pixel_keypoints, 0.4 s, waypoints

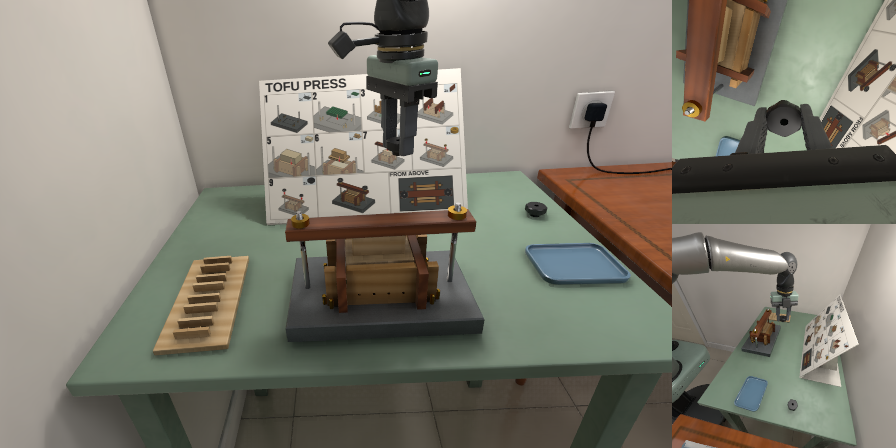R 94 -124 581, 5 86 50, -43 -43 79, 35. Base. Camera 1156, -6 -86 -50

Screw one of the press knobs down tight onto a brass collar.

R518217411534361434507355407
